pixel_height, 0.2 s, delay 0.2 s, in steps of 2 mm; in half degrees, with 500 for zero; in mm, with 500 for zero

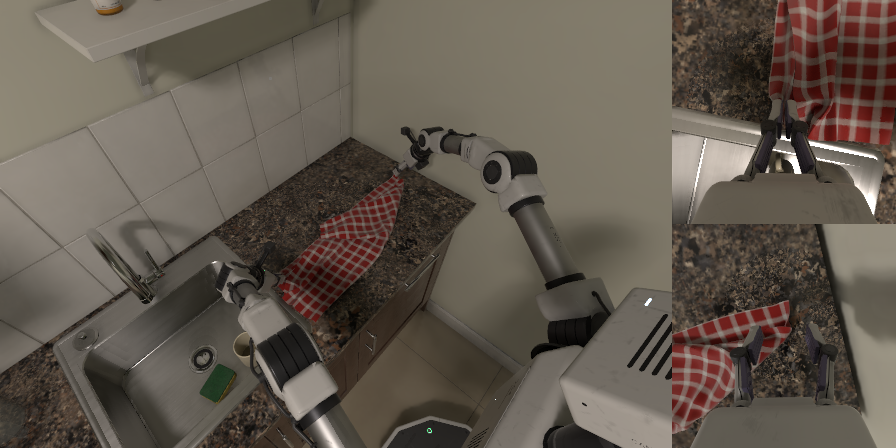R 222 841 968, -24 88 40, 86 0 52, 56. L -200 880 536, 32 81 49, 83 0 -56, 3. Camera 1835, -3 76 64, 100 3 0

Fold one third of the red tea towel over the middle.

R394170480513491508504 L278277477500500500497
